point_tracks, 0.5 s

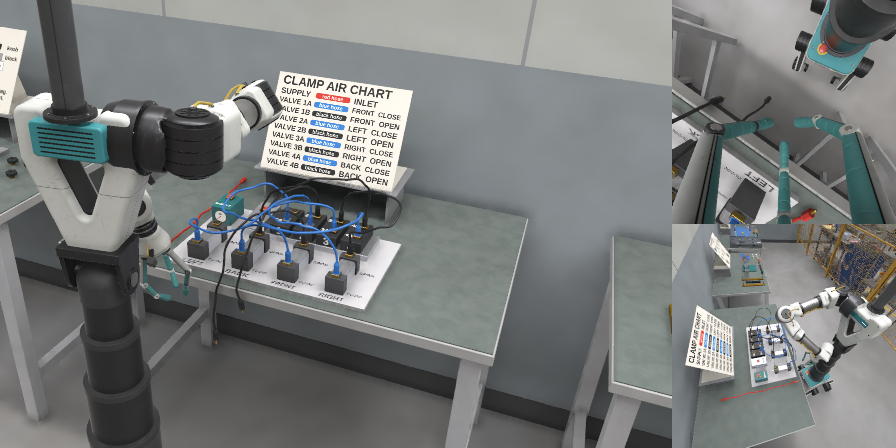R -399 166 1655, 19 75 63, -94 -4 33, 36, tips 0 -24 200, 21 12 199, -21 12 199. Base. Camera 1803, 5 -87 -48
0: (157.8, 254.8, 1.579)
1: (184.7, 290.5, 1.646)
2: (165.4, 288.8, 1.664)
3: (0.000, -0.024, 0.200)
4: (0.021, 0.012, 0.199)
5: (-0.021, 0.012, 0.199)
base: (0.000, 0.000, 0.000)

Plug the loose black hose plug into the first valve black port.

0: (179.1, 284.7, 1.579)
1: (205.3, 311.7, 1.665)
2: (183.8, 314.3, 1.670)
3: (0.000, -0.025, 0.200)
5: (-0.021, 0.013, 0.199)
